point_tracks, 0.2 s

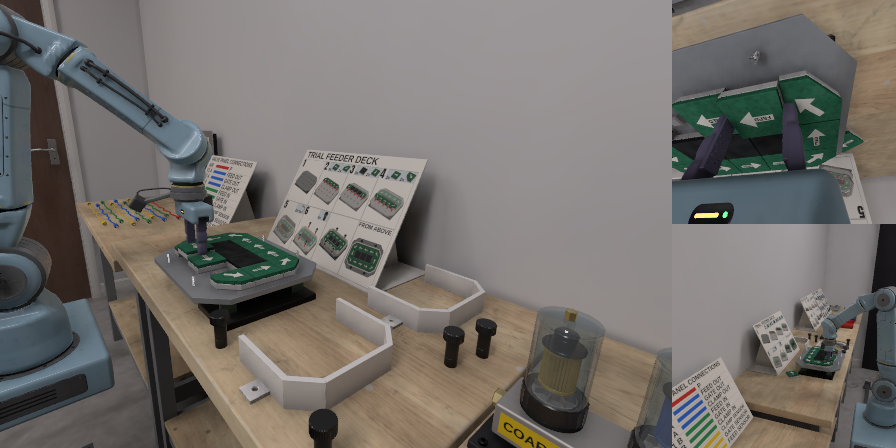R -302 35 726, -4 97 24, -65 -21 73, 54. Base. Camera 315, 2 -97 -26
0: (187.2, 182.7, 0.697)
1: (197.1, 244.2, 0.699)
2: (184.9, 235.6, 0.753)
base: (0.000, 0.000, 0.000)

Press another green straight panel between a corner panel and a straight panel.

0: (187.3, 182.9, 0.697)
1: (196.5, 243.8, 0.703)
2: (185.9, 236.3, 0.750)
